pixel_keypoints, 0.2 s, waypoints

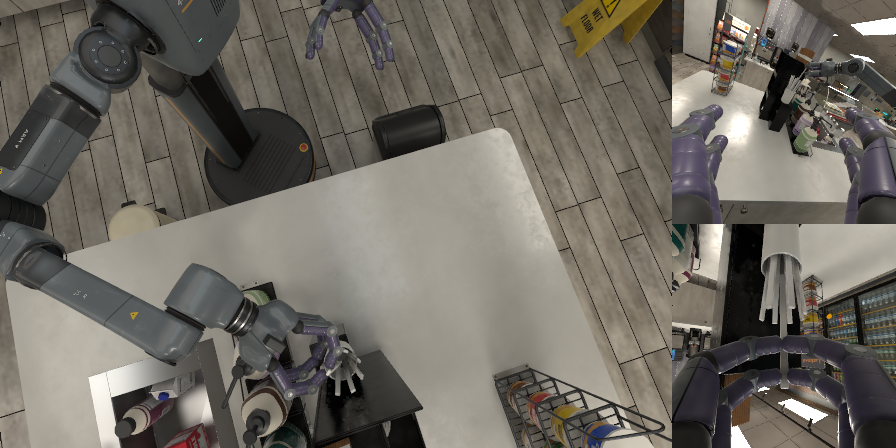R -18 259 661, 70 58 42, 57 -81 16, 0, tips 22 -9 155, 22 6 155, -22 12 156, -22 -12 156. L 33 -376 799, 7 100 -2, -90 5 -43, 151, tips 22 88 176, 22 -88 176, -22 -88 176, -22 88 176. Camera 1222, 1 -17 -99

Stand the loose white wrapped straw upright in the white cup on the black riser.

R438664513485715511490701511t500502499i500498499m500495498r500506497 L510165500
